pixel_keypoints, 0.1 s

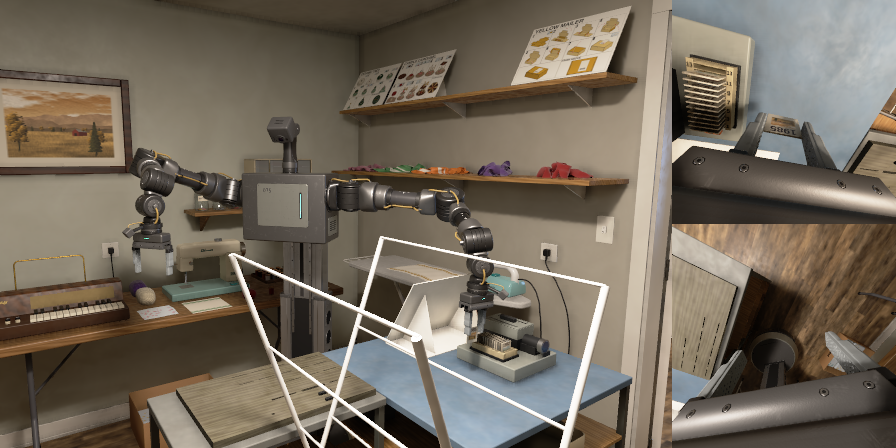R -588 148 1539, 0 99 14, -95 -4 30, 110. L 438 335 1515, -6 99 10, -82 1 -57, 49. Base. Camera 1502, 0 -99 -14

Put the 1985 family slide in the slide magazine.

R316512500 L656599511647655512658652509 B500500500
